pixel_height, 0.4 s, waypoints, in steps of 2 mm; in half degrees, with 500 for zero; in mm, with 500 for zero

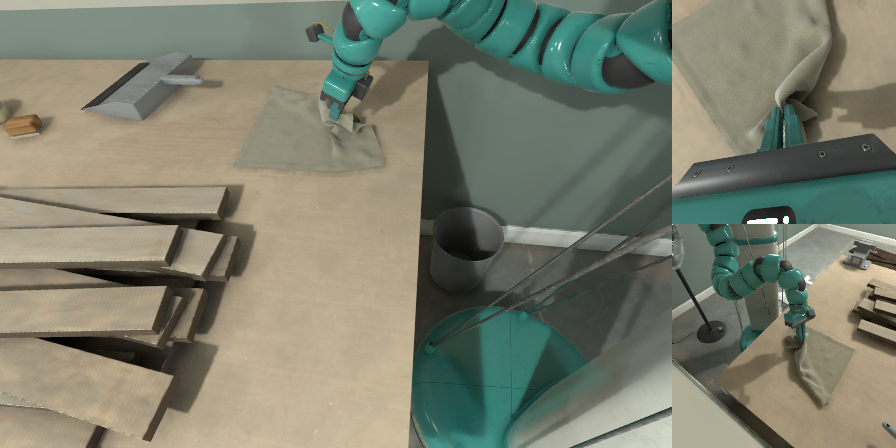R -40 436 634, -28 92 27, 46 -12 88, 5. Camera 1318, -7 79 61, 100 9 0

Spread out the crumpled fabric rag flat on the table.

R333122429492497490535
